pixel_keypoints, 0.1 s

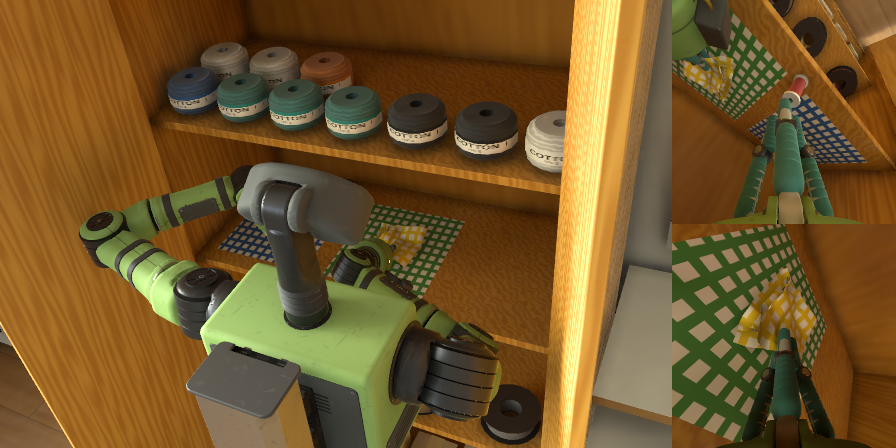R 119 57 1616, 39 -14 91, 7 -98 -18, 4. L -75 45 1567, 42 52 74, -59 78 -21, 18. Camera 1073, -13 -78 -61

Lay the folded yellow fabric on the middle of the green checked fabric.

R533550500551550501552521499 L439486500
